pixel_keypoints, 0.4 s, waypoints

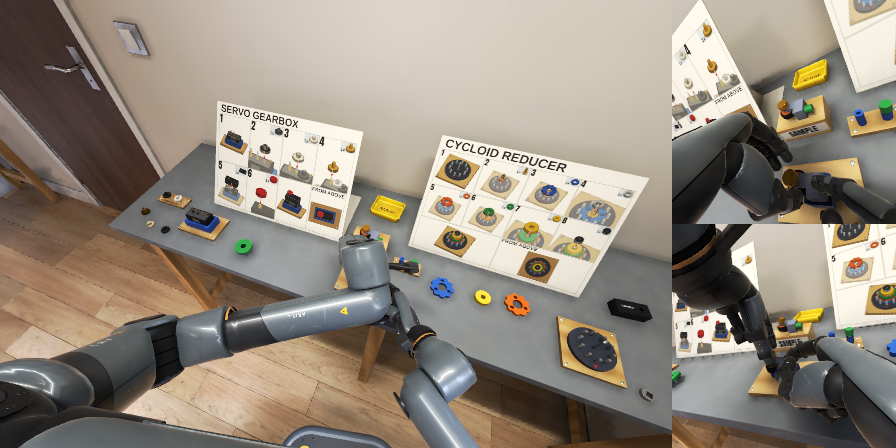R 68 184 670, -76 12 63, 35 -74 57, 0, tips 35 77 94, 30 110 121, 6 40 65, -13 38 59. L 52 104 701, 0 64 77, 12 77 -63, 32, tips 17 -22 124, 26 -71 125, 6 -71 124, -13 -40 66. Base. Camera 671, 0 -64 -77

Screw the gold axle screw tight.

R578624509527627507530615507t500500500i500494501m500500500r500500500 L524520510521576513519555503t500494500i499506500m500505500r500500500 B500500500
